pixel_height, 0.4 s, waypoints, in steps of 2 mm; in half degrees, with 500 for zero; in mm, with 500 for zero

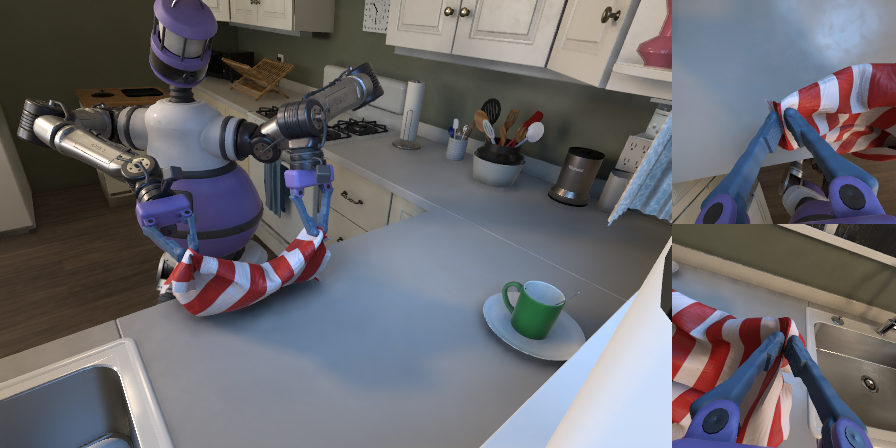R -232 372 534, 60 31 -74, -77 0 -63, 3. L -12 370 637, 19 95 -26, -80 -1 -60, 2. Camera 1471, 3 49 87, 100 -7 0

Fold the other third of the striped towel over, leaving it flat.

R185204589487500490503 L324181590489500490498
